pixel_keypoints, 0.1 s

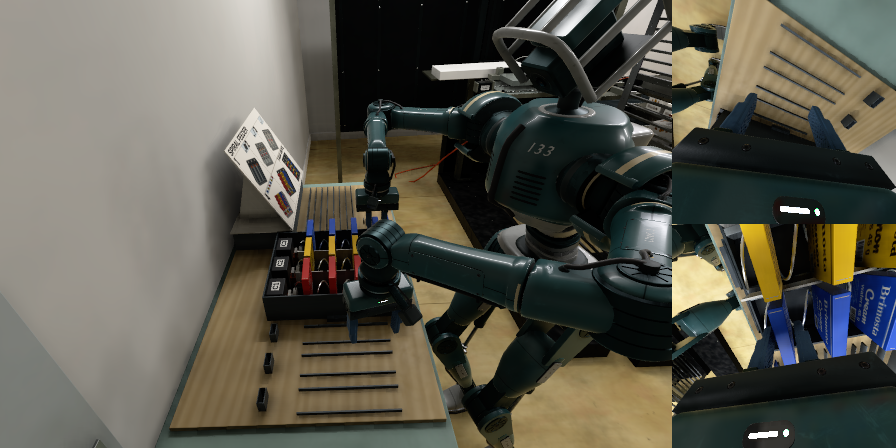R 113 15 987, 5 84 54, -100 5 1, 27. L 72 199 657, 1 81 59, -96 16 -21, 72. Base. Camera 678, -5 -84 -55

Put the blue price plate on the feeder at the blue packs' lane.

R540440491547497491531498491 L541589500515664501559650499 B500500500
